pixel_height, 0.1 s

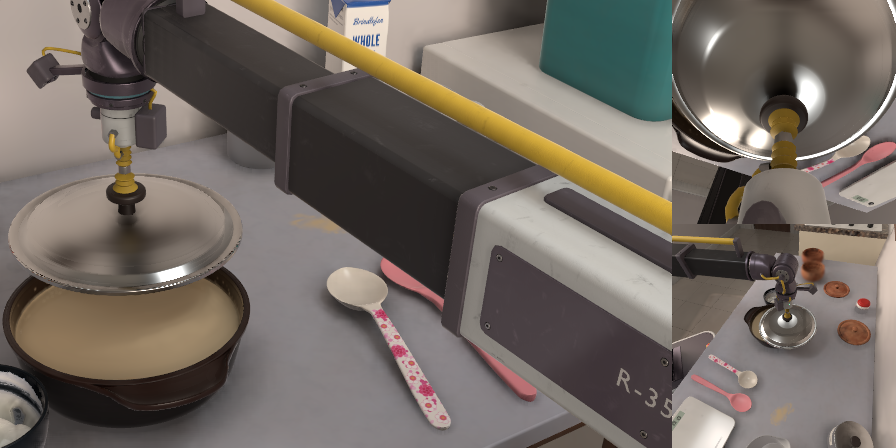R -186 508 930, 0 100 0, 21 0 98, 0. Camera 675, 3 50 86, 100 -5 0

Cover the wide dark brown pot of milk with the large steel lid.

R123213163500500500500
